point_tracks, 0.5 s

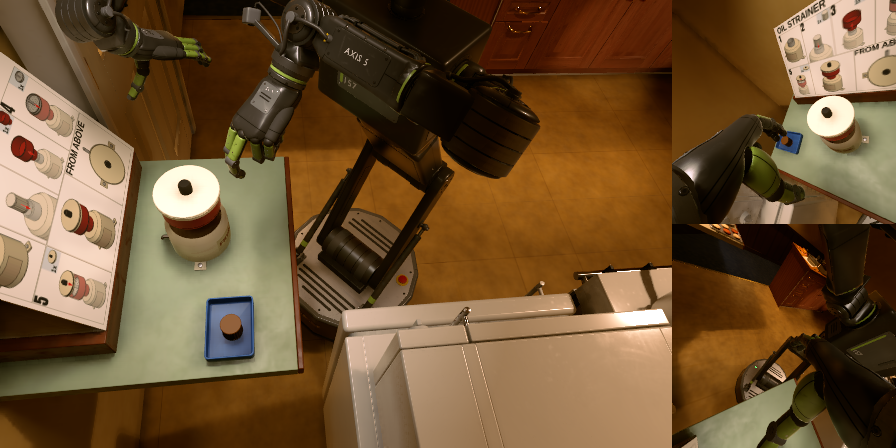R -337 -287 911, -7 52 85, 65 -62 43, 96, tips 15 -32 110, 21 125 111, 4 126 112, -12 126 109, -30 121 87. L -130 -119 764, -8 53 84, 64 -62 45, 80, tips 14 1 124, 24 -95 126, 6 -94 125, -10 -40 66, -21 -39 59. Base. Camera 879, 8 -52 -85
0: (149.8, 25.5, 0.809)
1: (141.8, 93.4, 0.886)
2: (189.1, 65.1, 0.936)
3: (0.015, -0.032, 0.110)
4: (0.021, 0.125, 0.111)
5: (0.004, 0.126, 0.112)
6: (-0.012, 0.126, 0.109)
7: (-0.030, 0.121, 0.087)
10: (251.7, 96.8, 0.662)
11: (277.8, 135.6, 0.786)
12: (234.6, 168.6, 0.741)
13: (0.014, 0.001, 0.124)
14: (0.024, -0.095, 0.126)
15: (0.006, -0.094, 0.125)
16: (-0.010, -0.040, 0.066)
17: (-0.021, -0.039, 0.059)
base: (0.000, 0.000, 0.000)

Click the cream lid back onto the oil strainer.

done
